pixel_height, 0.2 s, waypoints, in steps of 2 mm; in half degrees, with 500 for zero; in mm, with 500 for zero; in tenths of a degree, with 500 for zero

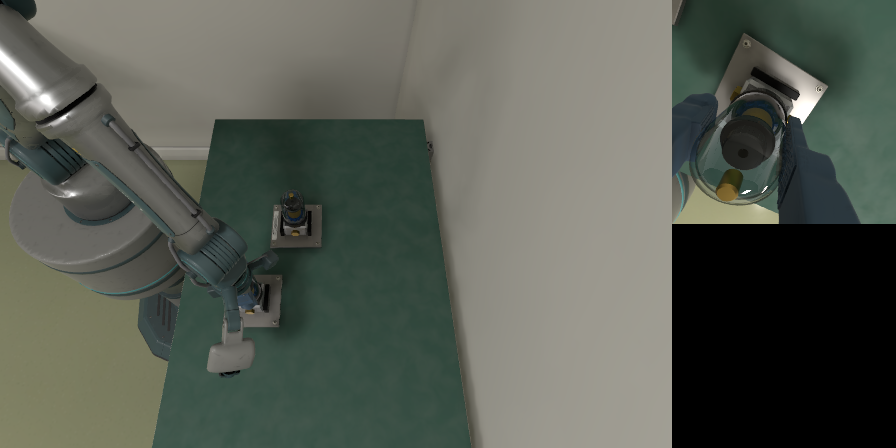R -176 757 220, 0 100 -1, 25 -1 -97, 57. Base. Camera 1695, 0 89 47, 100 0 0

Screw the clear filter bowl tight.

R239300468499571501494 B501501500
